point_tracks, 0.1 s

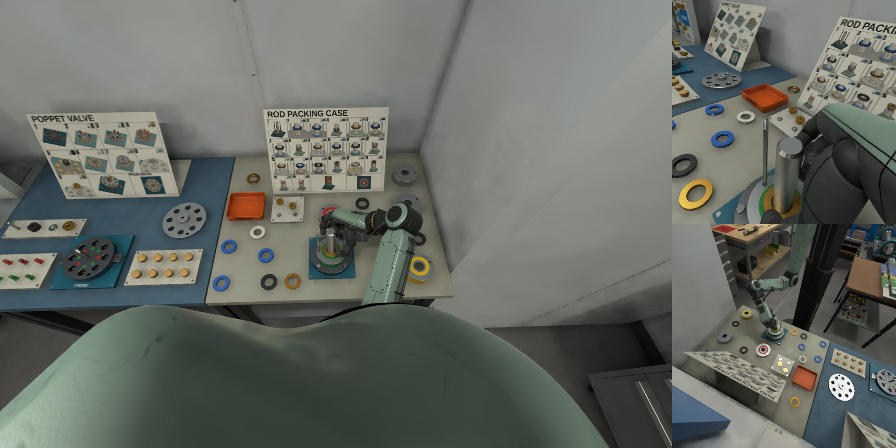R -16 55 873, -44 67 60, -52 -73 44, 42, tips 19 14 142, 19 99 144, 8 52 89, -13 48 80. Base. Head 34 58. Camera 880, 0 -53 -85
0: (348.0, 214.0, 0.800)
1: (334.9, 249.5, 0.859)
2: (324.3, 233.7, 0.886)
3: (0.019, 0.014, 0.142)
4: (0.019, 0.099, 0.144)
5: (0.008, 0.052, 0.089)
6: (-0.013, 0.048, 0.080)
base: (0.000, 0.000, 0.000)
head: (0.598, 1.010)

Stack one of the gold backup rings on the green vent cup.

0: (341.1, 208.5, 0.760)
1: (334.1, 244.2, 0.832)
2: (323.3, 228.3, 0.859)
3: (0.020, 0.015, 0.142)
base: (0.000, 0.000, -0.001)
head: (0.596, 1.010)
